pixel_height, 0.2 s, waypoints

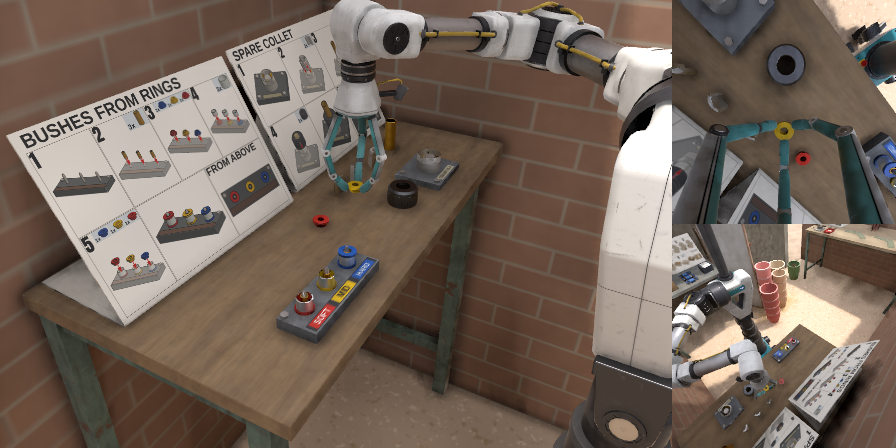R 39 518 951, 0 100 0, -23 0 -97, 26, tips 0 -19 199, 16 10 200, -17 10 200. Base. Camera 573, 0 54 84, 100 0 0

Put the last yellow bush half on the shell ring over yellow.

R354172083500497500485t500505499i494496498m506497498 B500500500
